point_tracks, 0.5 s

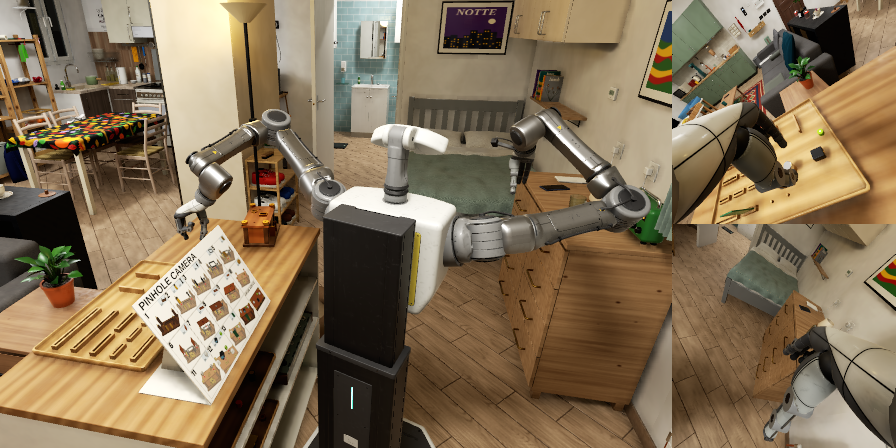R 608 -134 1428, -1 91 42, 49 -37 79, 104, tips 9 -10 133, 25 112 135, 7 113 135, -11 113 131. L -466 39 1369, 0 90 43, 100 4 -8, 23, tips 14 -23 134, 16 -78 136, 7 -47 81, -11 -44 71. Base. Camera 808, 0 -91 -42
0: (519.2, 149.6, 1.377)
1: (509.6, 189.5, 1.379)
2: (515.2, 178.9, 1.477)
3: (0.009, -0.010, 0.133)
4: (0.025, 0.112, 0.135)
5: (0.007, 0.113, 0.135)
6: (-0.011, 0.113, 0.131)
10: (187.5, 201.2, 1.317)
11: (199.3, 235.3, 1.367)
12: (186.7, 234.7, 1.370)
13: (0.014, -0.023, 0.134)
14: (0.016, -0.078, 0.136)
15: (0.007, -0.047, 0.081)
16: (-0.011, -0.044, 0.071)
base: (0.000, 0.000, 0.000)

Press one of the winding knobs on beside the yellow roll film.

0: (519.2, 149.7, 1.377)
1: (509.7, 189.5, 1.379)
2: (515.2, 178.9, 1.477)
10: (168.2, 208.8, 1.263)
11: (181.7, 242.9, 1.321)
12: (167.4, 244.7, 1.309)
16: (-0.011, -0.044, 0.070)
